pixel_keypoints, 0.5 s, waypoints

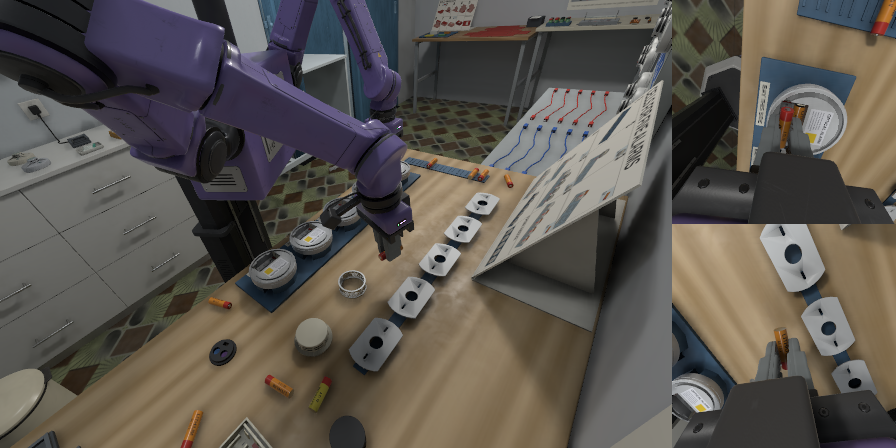R 100 47 563, 23 69 68, 51 52 -69, 13. L 142 -185 878, 13 77 62, 76 33 -57, 13. Base. Camera 485, -13 -77 -62

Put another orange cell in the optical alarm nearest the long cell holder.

R544465500547530497556542504 L546347505551408507544406501 B500500500
